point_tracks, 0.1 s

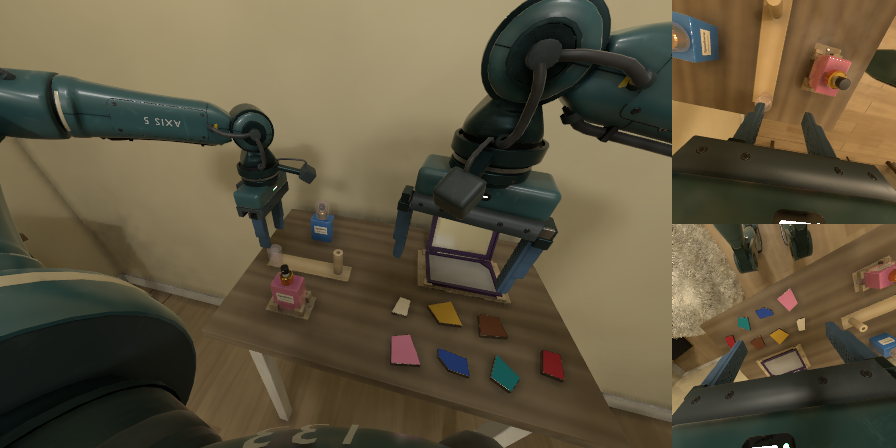R 138 47 293, 0 80 60, -88 -28 37, 110. L -132 17 496, 0 80 60, -25 58 -77, 52. Base. Camera 1230, 0 -80 -60
0: (484.4, 169.9, 0.220)
1: (508.6, 280.9, 0.269)
2: (395.4, 244.4, 0.317)
10: (260.3, 178.6, 0.424)
11: (262.9, 242.5, 0.468)
12: (278.9, 221.3, 0.524)
base: (0.000, 0.000, 0.000)

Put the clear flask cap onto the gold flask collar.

0: (484.1, 169.8, 0.220)
1: (508.4, 280.9, 0.269)
2: (395.3, 244.4, 0.317)
10: (259.6, 180.4, 0.448)
11: (262.2, 241.3, 0.491)
12: (277.8, 220.6, 0.549)
